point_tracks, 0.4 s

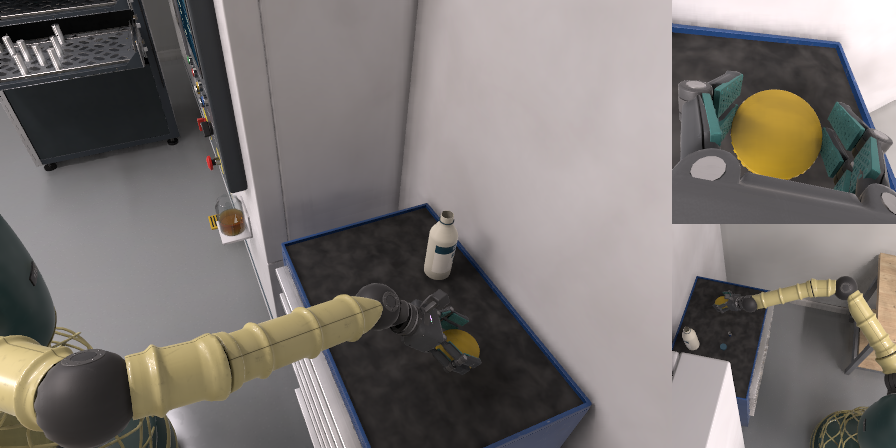R 261 248 968, 81 41 43, 4 68 -73, 87. Camera 1888, -2 -73 -68
0: (418.9, 324.6, 0.917)
1: (455.3, 321.3, 1.007)
2: (467.8, 366.4, 0.929)

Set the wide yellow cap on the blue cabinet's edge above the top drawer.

0: (419.0, 324.0, 0.916)
1: (456.0, 322.8, 1.003)
2: (467.2, 363.5, 0.932)
